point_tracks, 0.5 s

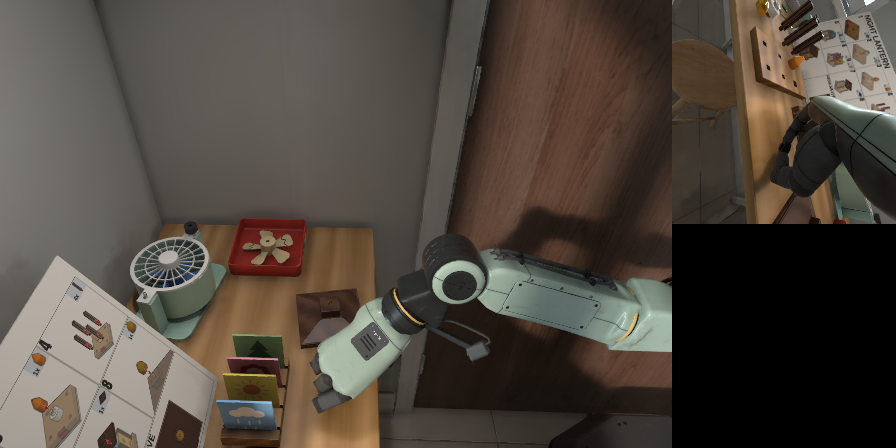R 6 239 738, -26 50 82, -75 44 -50, 7, tips 23 36 129, 24 73 131, 8 53 81, -13 50 71. Base. Camera 1426, 0 -76 -65
0: (364.0, 361.7, 0.640)
1: (345.7, 378.3, 0.745)
2: (332.1, 389.3, 0.731)
3: (0.023, 0.036, 0.129)
4: (0.024, 0.073, 0.131)
5: (0.008, 0.053, 0.081)
6: (-0.013, 0.050, 0.071)
base: (0.000, 0.000, 0.000)

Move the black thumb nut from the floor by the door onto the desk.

0: (377.9, 382.2, 0.635)
1: (343.4, 376.9, 0.744)
2: (331.2, 386.6, 0.732)
3: (0.023, 0.037, 0.127)
4: (0.024, 0.070, 0.129)
5: (0.008, 0.053, 0.082)
6: (-0.013, 0.049, 0.072)
